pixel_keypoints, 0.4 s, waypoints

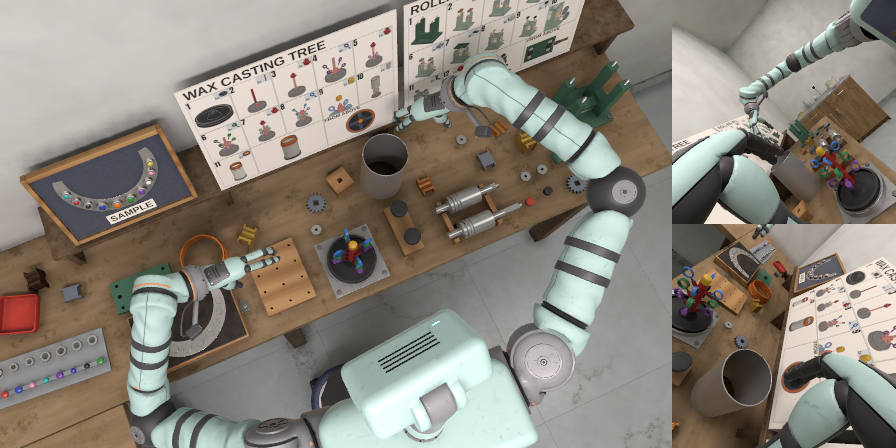R 176 -200 1189, 8 19 98, -100 2 8, 81, tips 13 -11 103, 18 89 104, 3 90 105. L -153 91 1136, 46 5 88, -74 58 36, 81, tips 13 11 103, 18 -89 104, 3 -89 105. Base. Camera 1337, 0 -28 -96

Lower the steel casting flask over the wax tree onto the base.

R614312541625345542583363528t500501501i500500500m500500500 L380571500402590500438547500t500499500i500500500m500500500 B500500500
